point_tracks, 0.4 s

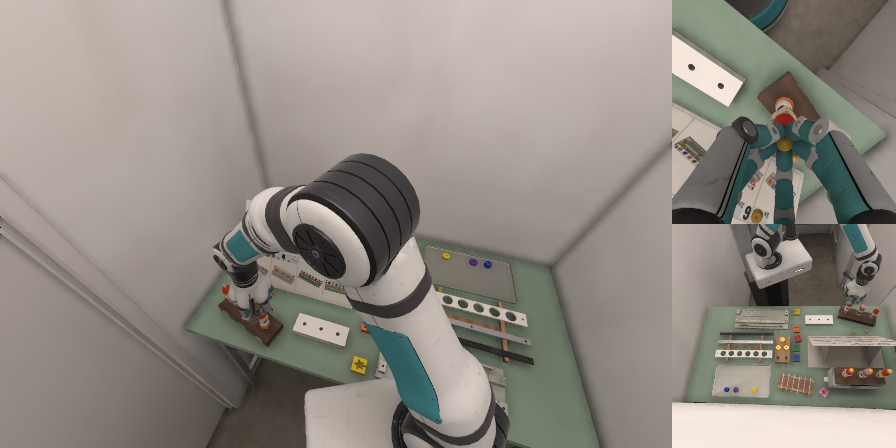R -217 234 767, 0 70 72, -82 -41 39, 13, tips 0 -13 146, 13 -4 146, 9 12 146, -9 13 146, -13 -4 146. Base. Camera 877, 0 -70 -72
0: (247.9, 283.7, 0.681)
1: (261.7, 310.0, 0.761)
2: (253.3, 303.8, 0.774)
3: (0.000, -0.013, 0.146)
4: (0.013, -0.004, 0.146)
5: (0.009, 0.012, 0.146)
6: (-0.009, 0.013, 0.146)
7: (-0.013, -0.004, 0.146)
base: (0.000, 0.000, 0.000)

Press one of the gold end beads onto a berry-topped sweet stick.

0: (248.1, 284.4, 0.684)
1: (260.2, 309.3, 0.766)
2: (255.1, 305.5, 0.773)
3: (0.000, -0.001, 0.139)
4: (-0.005, 0.002, 0.134)
5: (-0.004, -0.004, 0.134)
6: (0.003, -0.002, 0.134)
7: (0.004, 0.003, 0.135)
